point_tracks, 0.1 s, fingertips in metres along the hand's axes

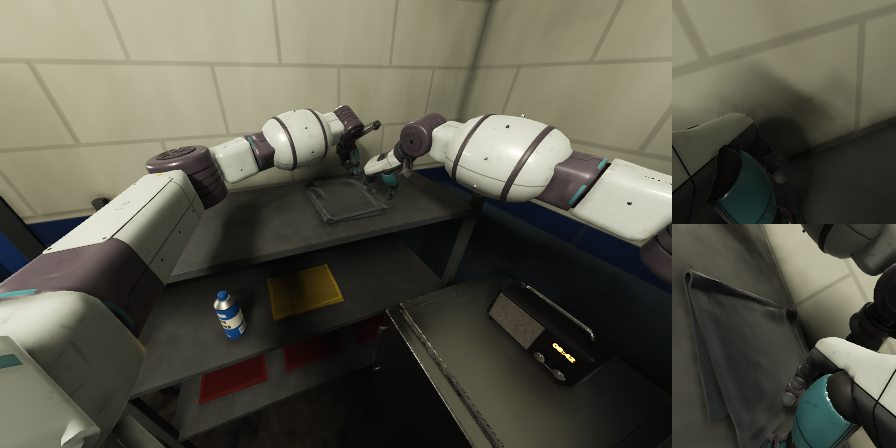R 151 -106 748, 22 57 79, -80 -35 48, 22, tips 21 29 153, 22 87 155, 9 54 93. L 70 -207 906, 27 73 63, 36 53 -77, 19, tips 21 -30 153, 22 -86 155, 9 -54 93. Head 25 33. Camera 1563, 0 -84 -54
0: (377.5, 163.0, 0.653)
1: (385.8, 192.9, 0.738)
2: (374.6, 189.4, 0.758)
3 thumb: (0.021, 0.029, 0.153)
4 index: (0.022, 0.087, 0.155)
5 middle: (0.009, 0.054, 0.093)
10: (345.0, 143.5, 0.830)
11: (354.4, 173.4, 0.890)
12: (350.3, 170.0, 0.921)
13 thumb: (0.021, -0.030, 0.153)
14 index: (0.022, -0.086, 0.155)
15 middle: (0.009, -0.054, 0.093)
head: (0.436, 0.576)

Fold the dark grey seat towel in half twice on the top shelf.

0: (376.8, 167.3, 0.661)
1: (385.2, 196.4, 0.746)
2: (374.1, 192.9, 0.766)
4 index: (0.022, 0.088, 0.155)
10: (345.2, 147.4, 0.837)
11: (354.7, 176.8, 0.897)
12: (350.4, 173.5, 0.927)
13 thumb: (0.021, -0.031, 0.153)
15 middle: (0.009, -0.055, 0.093)
